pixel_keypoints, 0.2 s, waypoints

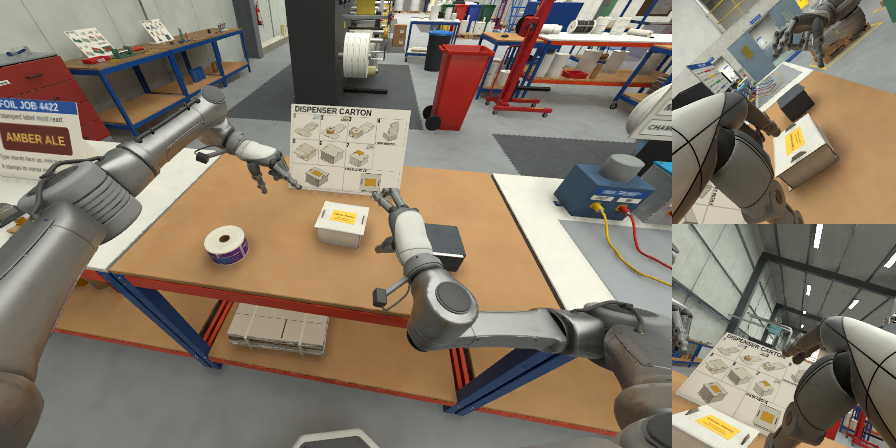R 94 -3 550, -28 -12 95, 6 -99 -10, 104, tips 9 -10 133, 26 112 135, 7 113 136, -11 44 71. L -160 -101 702, 33 72 61, -91 8 40, 73, tips 9 10 133, 17 -112 134, 7 -47 80, -10 -44 71. Base. Camera 1427, 0 -72 -69

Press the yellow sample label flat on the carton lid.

done
